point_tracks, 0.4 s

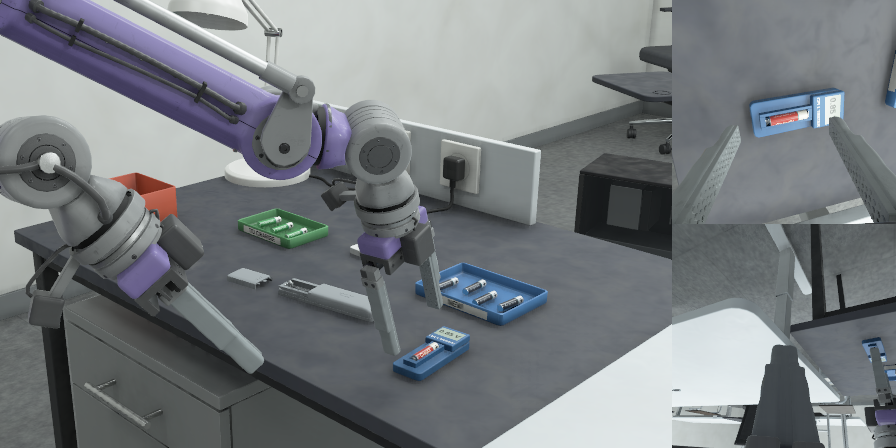R -76 112 803, 62 67 41, -25 -33 91, 0. L 89 112 1095, 21 83 52, 60 -53 60, 80. Camera 540, 0 -94 -34
0: (146.6, 262.7, 0.754)
1: (247.7, 359.5, 0.794)
2: (243.8, 348.9, 0.812)
10: (393.3, 234.5, 1.033)
11: (434.8, 294.8, 1.125)
12: (387.5, 345.3, 1.065)

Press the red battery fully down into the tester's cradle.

0: (146.2, 262.8, 0.754)
1: (247.3, 359.8, 0.794)
2: (243.3, 348.9, 0.813)
10: (340.1, 195.9, 1.005)
11: (387.2, 260.9, 1.097)
12: (335.8, 311.0, 1.037)
